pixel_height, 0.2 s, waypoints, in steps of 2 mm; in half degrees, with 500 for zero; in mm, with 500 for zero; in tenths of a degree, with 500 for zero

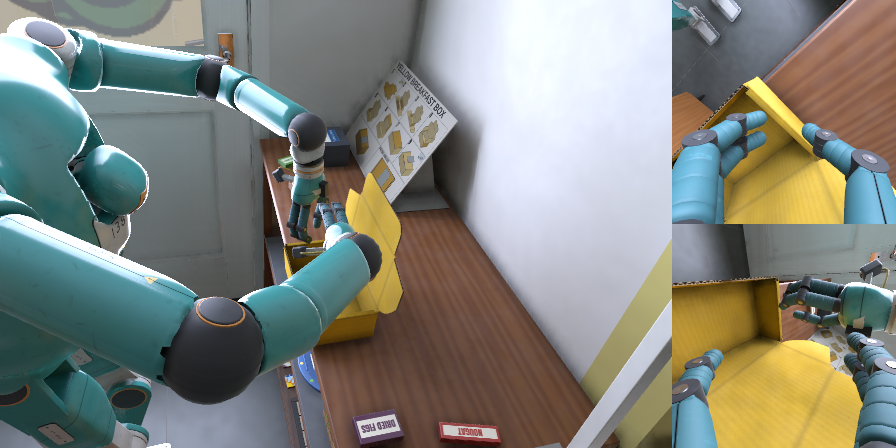R 42 601 720, -11 57 81, -15 -82 56, 125, tips 0 -72 145, 12 71 147, -12 70 147. L -2 669 847, 7 100 2, 50 -5 86, 35, tips 0 27 145, 12 -25 146, -12 -26 146. Base. Camera 1533, 5 61 79, 100 -8 0

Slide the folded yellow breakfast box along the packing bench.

R329248472500500501500t500500500i500500500m500499500 L314228432496451499501t500500500i500500500m500499500
